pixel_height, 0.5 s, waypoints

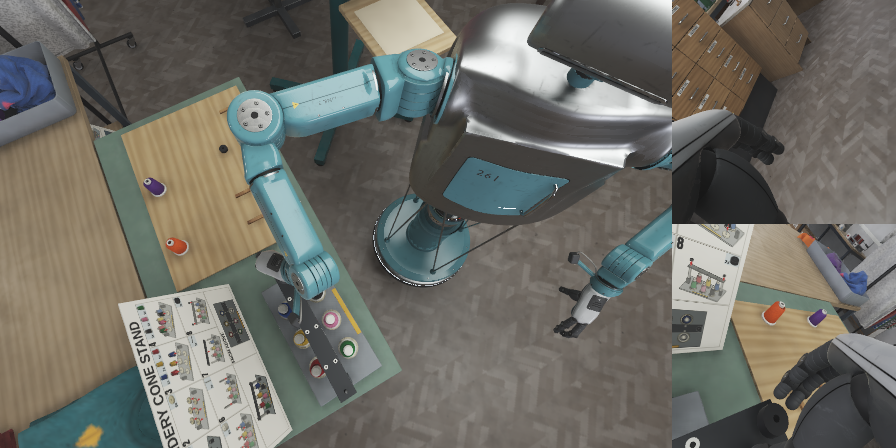R -153 743 119, 0 100 0, -89 0 46, 45, tips 15 17 124, 21 76 125, 4 76 125. L 610 942 42, 0 100 0, 28 0 96, 96, tips 15 12 123, 21 -106 124, 4 -106 125. Base. Camera 928, -3 95 31, 100 3 0

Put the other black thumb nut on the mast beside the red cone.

R271260225500504500499t500501500i500501500m500500500 B500500500
